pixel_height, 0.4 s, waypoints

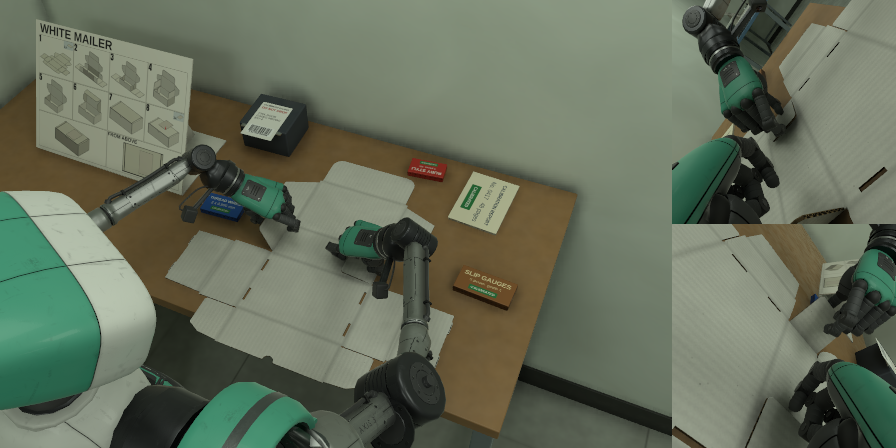R -22 1088 819, -1 96 27, -90 -13 42, 28, tips 16 16 107, 16 76 108, 6 43 74, -10 40 66, -21 39 60. L -175 1051 891, 23 96 16, -90 15 42, 28, tips 16 -17 107, 16 -76 108, 6 -43 74, -10 -40 66, -22 -39 60. Base. Camera 1094, -4 76 65, 100 6 0

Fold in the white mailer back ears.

R357265001500499500502t501496500i500500500m500500500l500499499 L295230050500499500499t500500500i500500499m500500499l500500500 B500499500
